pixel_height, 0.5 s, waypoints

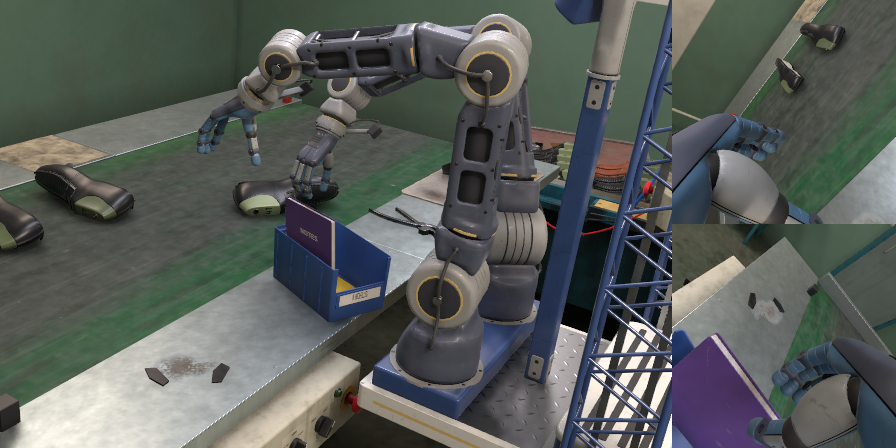R 14 603 1583, 4 100 5, -66 7 -75, 33, tips 12 17 105, 17 62 105, 4 62 105, -10 63 102. L -137 464 1357, 0 100 0, 85 0 -53, 81, tips 13 10 103, 18 -89 104, 3 -89 105, -11 -90 102. Camera 854, 4 39 92, 100 -9 0

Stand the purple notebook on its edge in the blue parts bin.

R338160291500500499499t500500500i500501500m500499500r500500500 L232152390500500500500
